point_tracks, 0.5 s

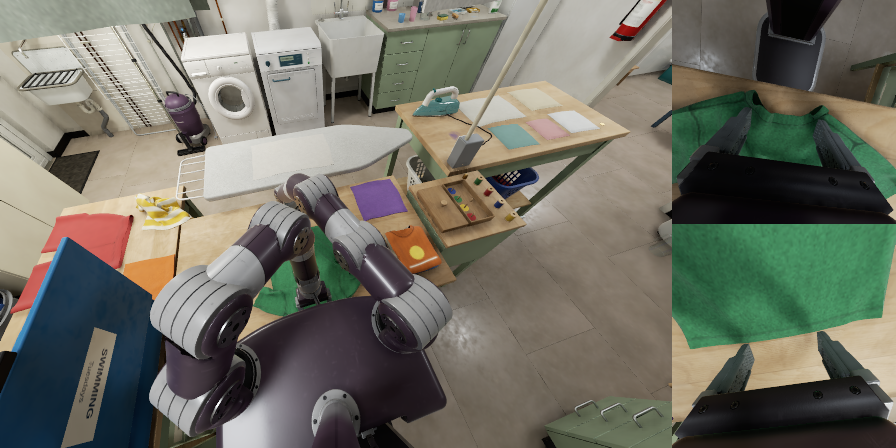R -178 8 970, -2 51 86, -96 24 -16, 89. L -72 297 802, 6 71 71, -96 24 -16, 87. Base. Camera 1650, 0 -55 -83
0: (289.4, 209.2, 0.866)
1: (306.1, 221.8, 0.978)
2: (281.3, 227.8, 0.961)
10: (310.3, 289.4, 0.717)
11: (300.2, 310.6, 0.793)
12: (329.3, 301.7, 0.810)
base: (0.000, 0.000, 0.000)

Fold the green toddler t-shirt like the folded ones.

0: (286.7, 208.9, 0.850)
1: (302.2, 221.3, 0.963)
2: (280.0, 226.6, 0.948)
10: (308.6, 287.1, 0.697)
11: (299.4, 308.4, 0.775)
12: (327.3, 300.1, 0.790)
